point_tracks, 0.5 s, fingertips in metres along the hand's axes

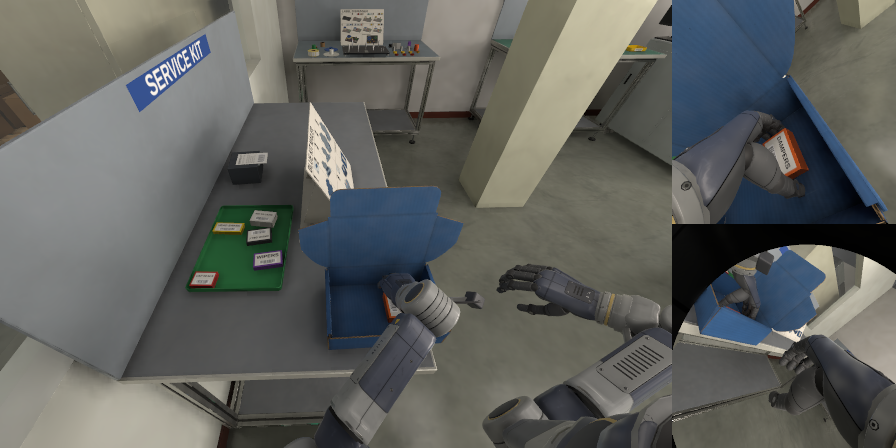R 395 163 595, -29 33 90, -70 -72 4, 44, tips 15 18 125, 21 76 126, 4 77 126, -13 77 122, -27 79 109. L 157 200 655, 0 71 70, 7 70 -71, 86, tips 15 4 125, 21 -97 125, 4 -98 125, -13 -97 122, -28 -98 106. Base. Camera 1475, 0 -71 -71
0: (571.1, 290.9, 0.487)
1: (523.0, 306.9, 0.594)
2: (502.3, 286.0, 0.596)
3 thumb: (0.015, 0.018, 0.125)
4 index: (0.021, 0.076, 0.126)
5 middle: (0.004, 0.077, 0.126)
6 ring: (-0.013, 0.077, 0.122)
7 little: (-0.027, 0.079, 0.109)
10: (408.8, 276.9, 0.571)
11: (404.8, 325.9, 0.618)
12: (394.4, 286.0, 0.693)
13 thumb: (0.015, 0.004, 0.125)
14 index: (0.021, -0.097, 0.125)
15 middle: (0.004, -0.098, 0.125)
16 ring: (-0.013, -0.097, 0.122)
17 little: (-0.028, -0.098, 0.106)
base: (0.000, 0.000, 0.000)

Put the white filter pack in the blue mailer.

0: (571.1, 290.9, 0.488)
1: (523.0, 306.9, 0.594)
2: (502.4, 286.0, 0.596)
5 middle: (0.004, 0.076, 0.126)
6 ring: (-0.013, 0.076, 0.122)
10: (411.1, 266.8, 0.544)
11: (406.4, 318.5, 0.592)
12: (395.8, 277.7, 0.666)
13 thumb: (0.015, 0.003, 0.124)
16 ring: (-0.013, -0.098, 0.122)
17 little: (-0.027, -0.098, 0.106)
